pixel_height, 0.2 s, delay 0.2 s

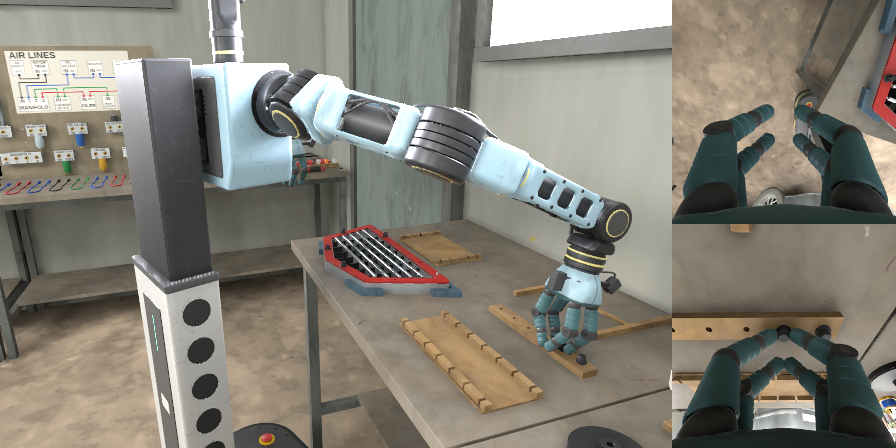R 365 433 716, -25 97 -8, 31 0 -95, 11, tips 18 -14 131, 19 13 131, -19 7 131, -19 -7 131. L -143 304 1486, 0 100 0, 62 0 -79, 20, tips 19 18 131, 19 -18 131, -19 -18 131, -19 18 131. Base. Camera 467, -1 29 96, 100 2 0

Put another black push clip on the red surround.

R555326061500500500489t500507497i500488496m500491495r500508495 L292180163500500500501t500500500i500499500m500500500r500500500
